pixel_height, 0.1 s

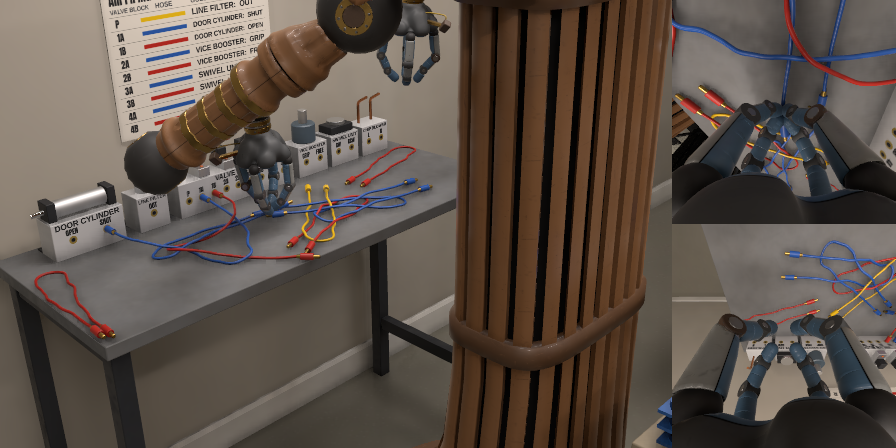R 151 492 2033, -8 99 8, -100 -8 4, 33, tips 0 -26 178, 26 0 179, 0 26 179, -26 0 179. L -182 713 1768, 6 100 4, -97 5 25, 0, tips 0 9 180, 12 -3 180, 2 -11 174, -11 1 174. Base. Camera 766, -2 40 92, 100 4 0

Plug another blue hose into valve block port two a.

R405074274500500500501t500500500i500500500m500500500r500500500 L267202055504475495500t500477484i466503476m498521486r519499486 B500500500
